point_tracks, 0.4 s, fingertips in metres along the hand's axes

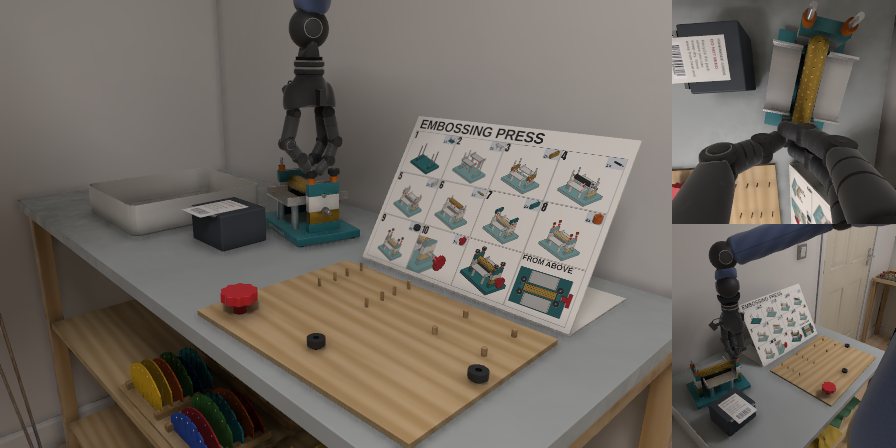R -54 -122 1153, -1 96 29, 81 -16 56, 0, tips 0 -9 172, 15 1 173, -15 16 177. Base. Camera 389, 0 -96 -29
0: (308.3, 103.8, 1.118)
1: (304.5, 164.0, 1.148)
2: (312.7, 163.0, 1.159)
3 thumb: (0.000, -0.009, 0.172)
4 index: (0.015, 0.001, 0.173)
5 middle: (-0.015, 0.016, 0.177)
base: (0.000, 0.000, 0.000)

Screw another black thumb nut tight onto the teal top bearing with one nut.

0: (310.1, 103.0, 1.115)
1: (306.1, 165.1, 1.127)
2: (314.5, 160.6, 1.174)
3 thumb: (0.000, -0.028, 0.178)
4 index: (0.015, 0.027, 0.179)
5 middle: (-0.015, 0.024, 0.178)
